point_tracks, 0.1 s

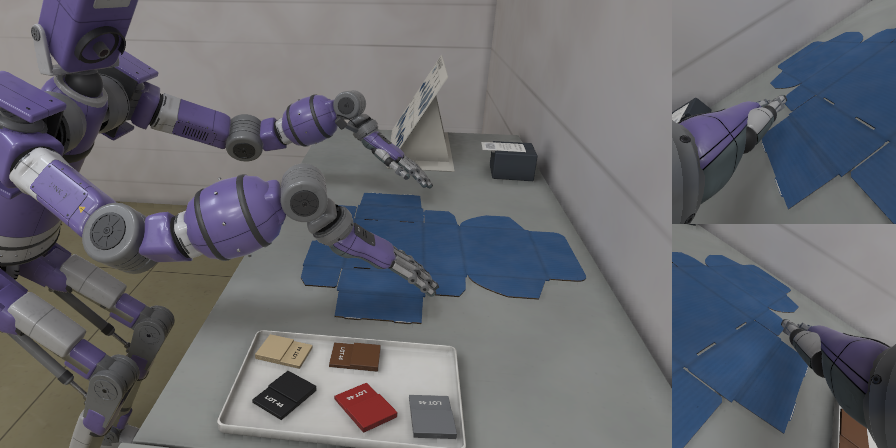R 54 111 940, -2 85 53, 100 0 2, 30, tips 56 104 75, 27 143 97, 4 153 102, -18 145 97. L 121 -87 1380, -5 96 29, -96 -12 26, 30, tips 56 -104 75, 27 -144 97, 5 -153 102, -17 -145 97. Base. Camera 1300, 1 -91 -41
0: (371.0, 229.0, 0.876)
1: (352.6, 289.3, 0.940)
2: (382.3, 289.3, 0.941)
3: (0.056, 0.104, 0.075)
4: (0.027, 0.143, 0.097)
5: (0.004, 0.153, 0.102)
6: (-0.018, 0.145, 0.097)
10: (387.7, 138.8, 1.346)
11: (374.3, 186.6, 1.386)
12: (394.1, 188.7, 1.373)
13: (0.056, -0.104, 0.075)
14: (0.027, -0.144, 0.097)
15: (0.005, -0.153, 0.102)
16: (-0.017, -0.145, 0.097)
base: (0.000, 0.000, 0.000)

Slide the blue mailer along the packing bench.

0: (371.6, 232.1, 0.878)
1: (353.4, 292.1, 0.941)
2: (382.9, 292.1, 0.942)
3: (0.055, 0.103, 0.075)
6: (-0.017, 0.144, 0.097)
10: (388.1, 140.5, 1.347)
11: (374.9, 188.2, 1.387)
12: (394.4, 190.3, 1.374)
13: (0.056, -0.103, 0.075)
14: (0.027, -0.143, 0.097)
